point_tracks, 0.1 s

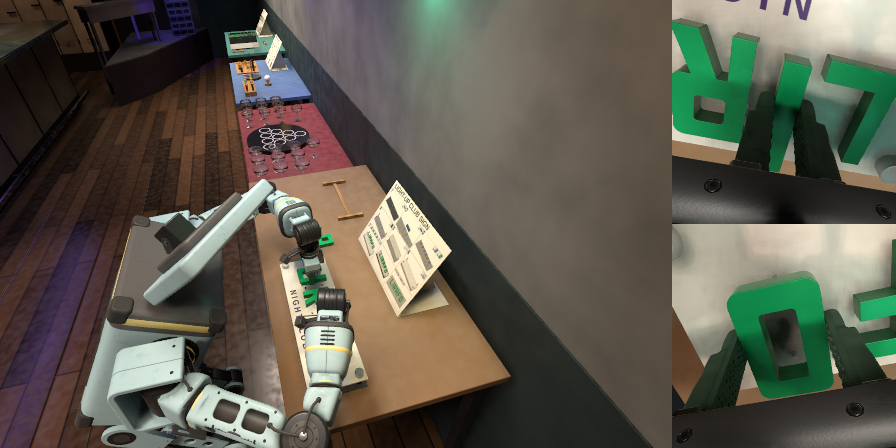R -8 358 1048, 1 78 62, -27 -60 75, 57. L -85 189 1265, 2 79 62, -27 -59 76, 16. Base. Camera 1018, -2 -78 -62
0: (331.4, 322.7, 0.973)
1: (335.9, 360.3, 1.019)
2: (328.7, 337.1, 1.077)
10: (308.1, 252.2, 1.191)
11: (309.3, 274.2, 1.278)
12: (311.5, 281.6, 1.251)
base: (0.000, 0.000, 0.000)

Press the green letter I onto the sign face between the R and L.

0: (331.1, 325.3, 0.980)
1: (335.2, 361.0, 1.029)
2: (329.0, 340.8, 1.080)
10: (308.1, 254.7, 1.197)
11: (309.6, 278.1, 1.279)
12: (310.9, 282.2, 1.264)
